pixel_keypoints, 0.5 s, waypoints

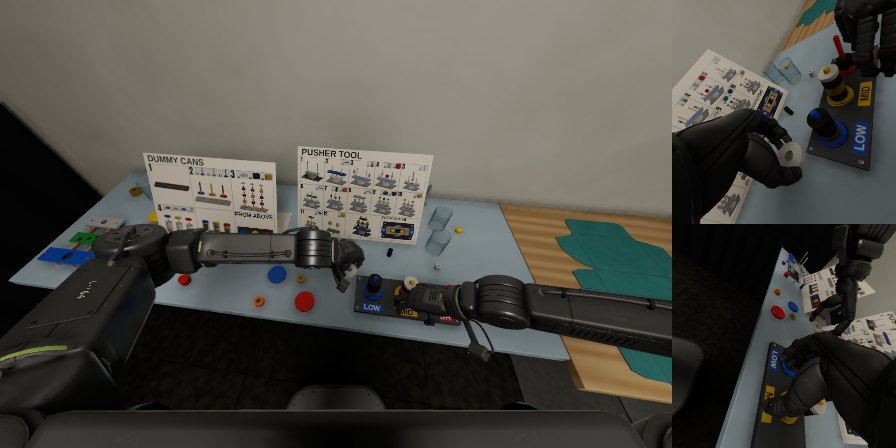R 182 215 526, 0 64 77, -89 -35 29, 51, tips 12 7 104, 20 71 105, 5 71 105, -9 34 56, -18 33 50. L 37 118 594, 0 64 77, -74 52 -44, 31, tips 13 -17 104, 20 -60 106, 5 -60 105, -9 -35 47, -18 -35 43. Base. Head 0 50. Camera 652, 0 -64 -77

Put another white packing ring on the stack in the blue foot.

R592605501593647498560623502t500500500i500500500m500500500r500500500l500500500 L549533476537578485545565475t501485497i499508498m500505498r500501500l500500500 B500500500
